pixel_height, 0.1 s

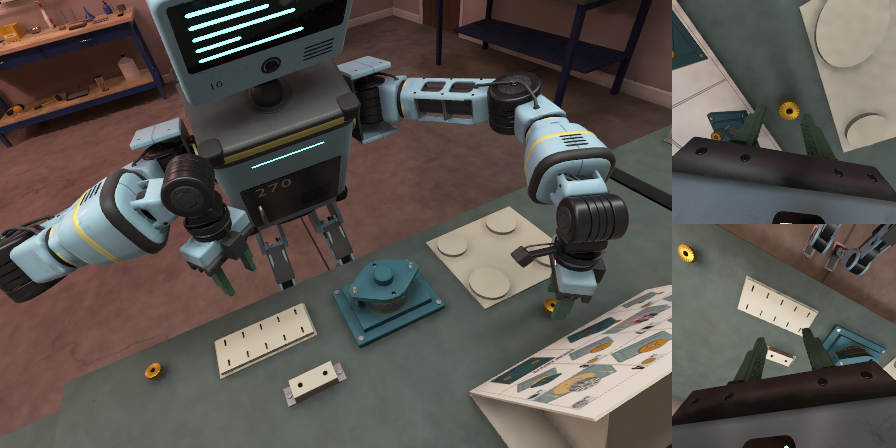R -259 483 424, 0 100 0, 49 0 87, 50. L 316 628 408, 0 100 0, 27 0 96, 50. Base. Camera 676, -11 67 74, 99 16 0

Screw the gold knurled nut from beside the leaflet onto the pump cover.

L556298047
